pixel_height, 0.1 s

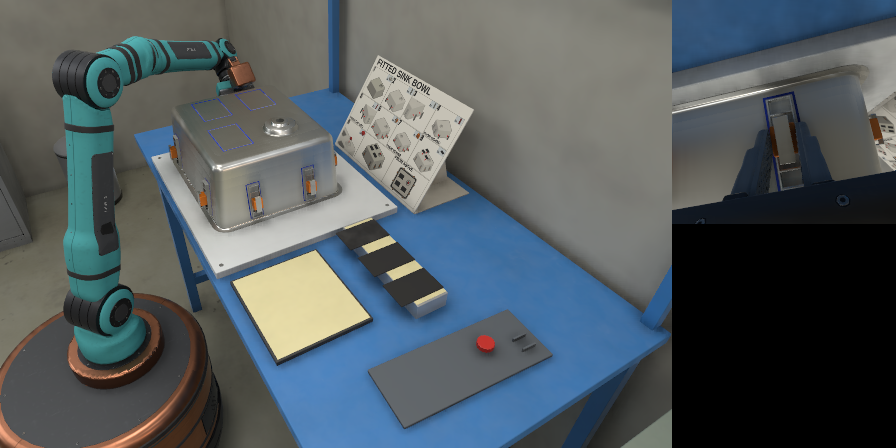R -284 729 1451, 39 62 -68, 87 0 50, 23. Base. Camera 794, 0 63 78, 100 0 0

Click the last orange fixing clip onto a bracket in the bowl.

R246116064500500500512 B500500499
